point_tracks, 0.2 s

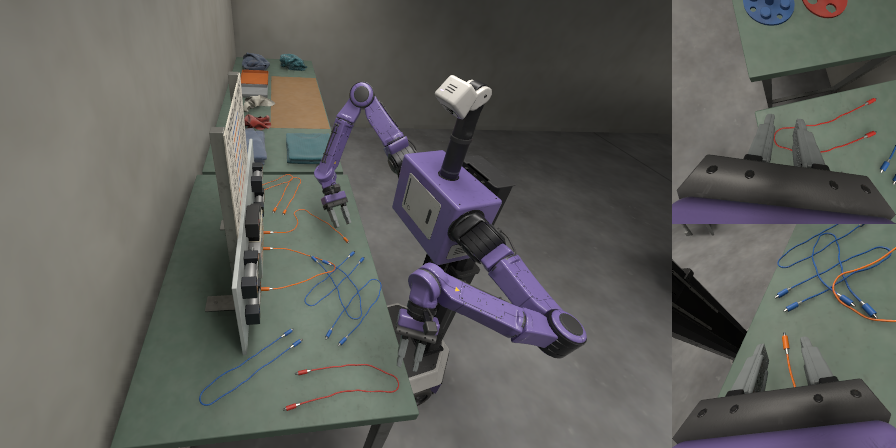R 26 -4 1402, 33 94 -4, -85 28 -45, 46. L 177 342 853, -21 97 14, -96 -23 15, 28. Base. Camera 954, 8 -77 -64
0: (331.5, 194.2, 1.407)
1: (348.1, 219.7, 1.417)
2: (334.3, 224.2, 1.387)
10: (418.3, 315.9, 0.837)
11: (397.1, 358.4, 0.857)
12: (416.3, 364.0, 0.850)
base: (0.000, 0.000, 0.000)

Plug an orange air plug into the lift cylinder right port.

0: (332.8, 199.0, 1.410)
1: (347.5, 225.0, 1.415)
2: (337.5, 228.4, 1.393)
10: (418.3, 315.8, 0.837)
11: (397.0, 358.3, 0.857)
12: (416.3, 363.9, 0.850)
